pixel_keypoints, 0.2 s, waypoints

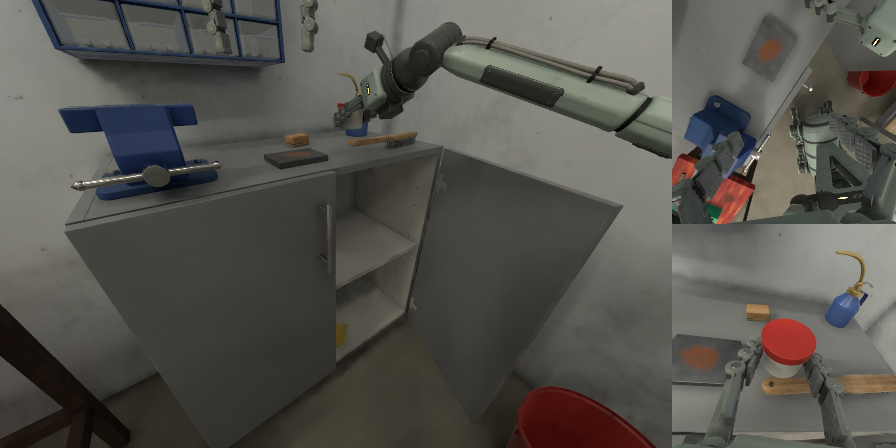R 35 -248 555, -43 -1 90, 88 -24 42, 54. L -103 -250 344, 0 87 50, 99 9 -15, 116. Camera 497, 0 -87 -50

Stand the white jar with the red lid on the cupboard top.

R530323589492354577515351568 L414102501474242500387245500
